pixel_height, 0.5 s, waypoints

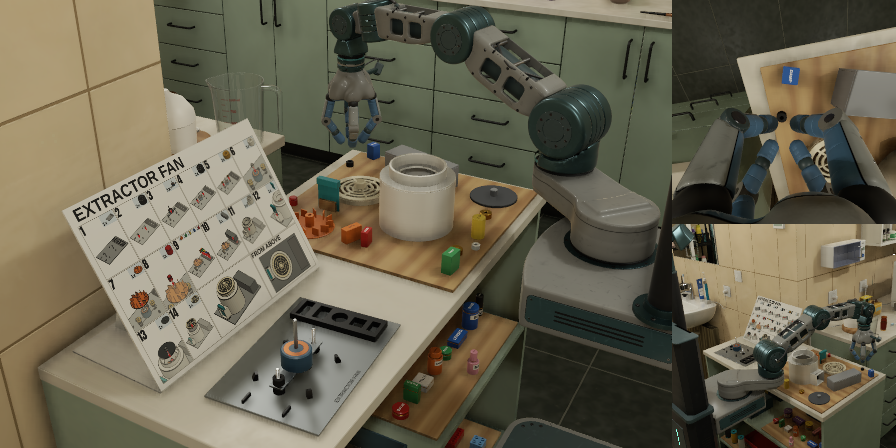R 25 714 1743, 0 100 0, 7 0 -100, 28, tips 0 -24 158, 24 0 158, 0 24 157, -23 0 158. Base. Camera 797, -1 47 88, 100 1 0

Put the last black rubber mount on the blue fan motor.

R349158024500500500499t500500500i500500500m500500500r500500500
